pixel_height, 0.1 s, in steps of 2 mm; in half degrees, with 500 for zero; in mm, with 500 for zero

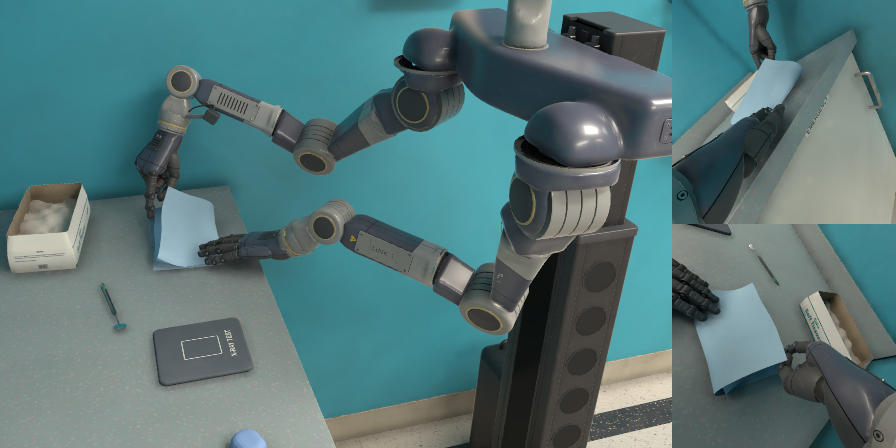R -337 656 1364, 11 98 14, -63 18 -76, 0, tips 33 78 94, 29 109 122, 5 40 64, -10 38 59, -22 38 55. L -152 743 1191, -28 95 11, 89 30 -35, 31, tips 56 -104 74, 26 -144 96, 5 -156 99, -18 -146 96, -39 -121 88. Camera 1584, 1 46 89, 100 -1 0

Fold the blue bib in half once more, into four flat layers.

R170201458500500500500t500499500i500500499m500500500r500500500l500500500 L251279418499500497497t500500500i501500500m500506507r500503504l499498497
